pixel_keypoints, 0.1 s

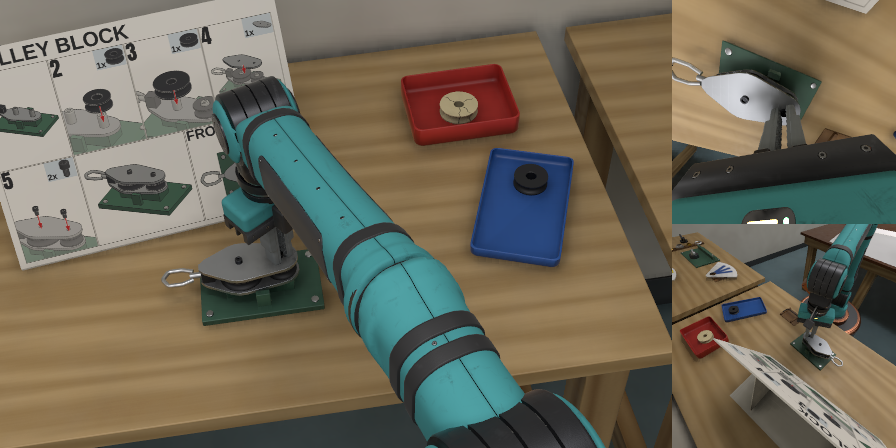R -73 33 1281, 7 66 74, 74 -53 41, 8. Base. Camera 1877, -6 -67 -74

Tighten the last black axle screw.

R431441501436543502449532499 B500500500
